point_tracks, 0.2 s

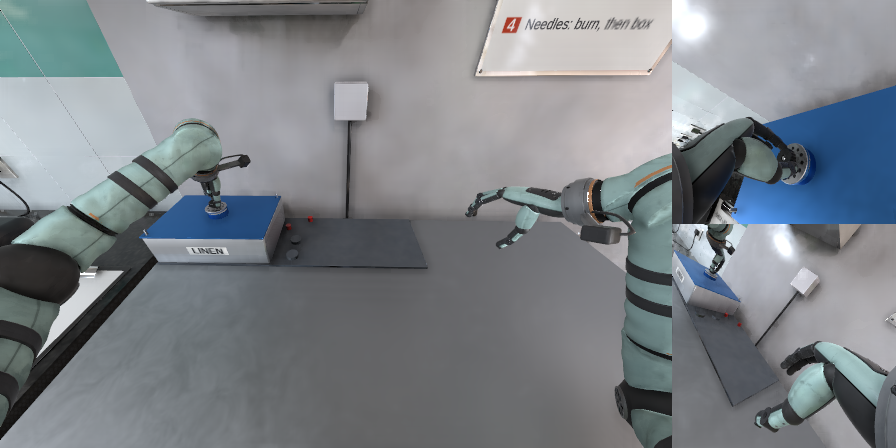R 280 5 417, -25 63 74, -39 -76 51, 62, tips 13 2 105, 18 77 105, 3 77 105. L -310 -56 584, 0 80 60, 66 46 -60, 6, tips 13 -33 104, 13 -68 105, 5 -37 56. Base. Head 1 27. Camera 446, 0 -79 -61
0: (547.1, 175.4, 0.328)
1: (502.8, 243.7, 0.395)
2: (470.4, 209.8, 0.438)
3: (0.013, 0.002, 0.105)
4: (0.018, 0.077, 0.105)
5: (0.003, 0.077, 0.105)
10: (199.4, 156.6, 0.512)
11: (217.8, 203.5, 0.577)
12: (214.3, 199.5, 0.592)
13: (0.013, -0.033, 0.104)
14: (0.013, -0.068, 0.105)
15: (0.005, -0.037, 0.056)
base: (0.000, 0.000, 0.000)
head: (0.025, 0.473)

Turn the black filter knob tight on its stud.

0: (547.2, 175.4, 0.328)
1: (502.9, 243.8, 0.395)
2: (470.4, 209.7, 0.437)
5: (0.004, 0.077, 0.105)
10: (198.5, 156.5, 0.511)
11: (216.0, 203.3, 0.577)
12: (215.3, 199.7, 0.591)
13: (0.014, -0.039, 0.103)
14: (0.013, -0.062, 0.105)
15: (0.005, -0.037, 0.055)
head: (0.027, 0.474)
